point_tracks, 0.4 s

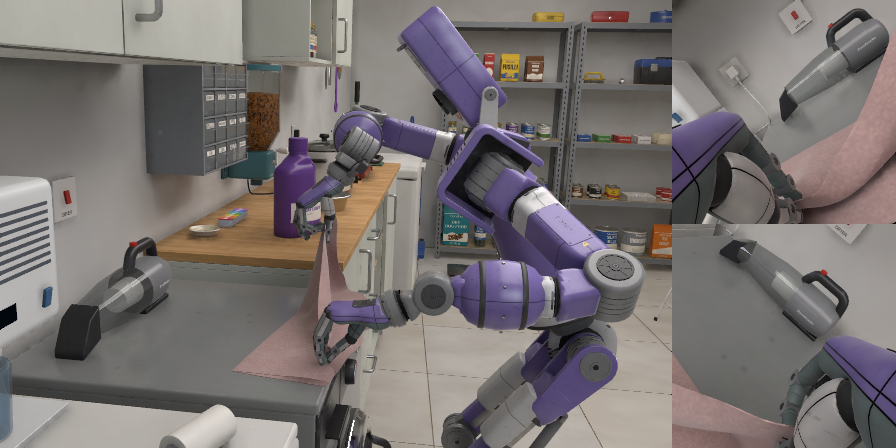R -43 31 1491, 5 98 21, -100 6 -4, 0, tips 11 26 126, 20 36 96, 6 36 93, -13 68 122. L -19 228 1190, -47 85 22, 88 48 2, 0, tips 16 -39 125, 22 -52 126, 3 -47 126, -13 -47 122. Camera 502, 2 -98 -21
0: (312.4, 183.2, 1.466)
1: (320.0, 236.8, 1.491)
2: (310.9, 237.3, 1.490)
3: (0.011, 0.026, 0.126)
4: (0.020, 0.036, 0.096)
5: (0.006, 0.036, 0.093)
6: (-0.013, 0.068, 0.122)
10: (356.9, 296.1, 1.164)
11: (329.4, 355.4, 1.190)
12: (319.4, 350.0, 1.190)
13: (0.016, -0.039, 0.125)
14: (0.022, -0.052, 0.126)
15: (0.003, -0.047, 0.126)
16: (-0.013, -0.047, 0.122)

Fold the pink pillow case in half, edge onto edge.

0: (312.4, 183.2, 1.466)
1: (320.0, 236.7, 1.491)
2: (310.9, 237.3, 1.490)
3: (0.012, 0.040, 0.124)
4: (0.019, 0.031, 0.088)
5: (0.006, 0.034, 0.089)
6: (-0.013, 0.067, 0.121)
10: (354.4, 287.8, 1.162)
11: (326.9, 347.4, 1.189)
12: (316.8, 342.0, 1.188)
13: (0.021, -0.084, 0.098)
14: (0.018, -0.024, 0.111)
15: (0.006, -0.033, 0.117)
